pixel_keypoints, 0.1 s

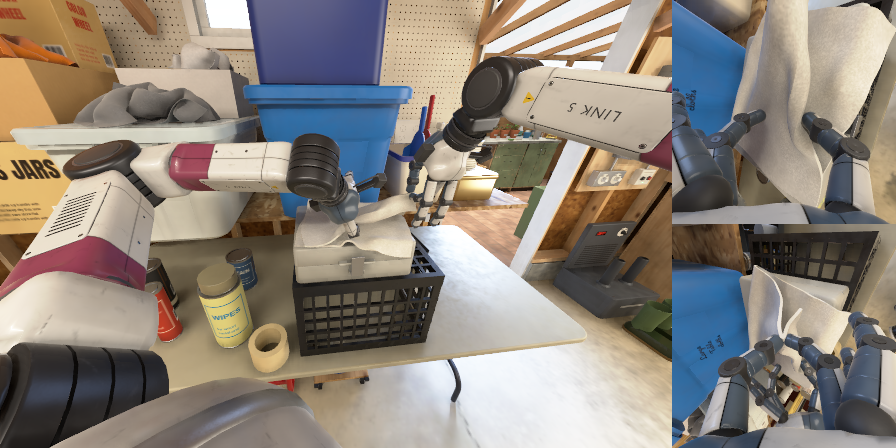R 174 -74 502, -21 46 86, 20 88 -42, 0, tips 0 -10 145, 23 78 145, 0 7 148, -23 77 145. L 38 -20 535, 30 25 92, 22 92 -32, 42, tips 0 31 145, 23 -102 129, 0 -29 147, -23 -99 132. Head 38 28. Camera 1420, 0 -88 -47

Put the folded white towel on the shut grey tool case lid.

R610391500t500527483i500500500m500458469r500501500 L492455493511499496506468492t500500500i500500500m500500500r500497497
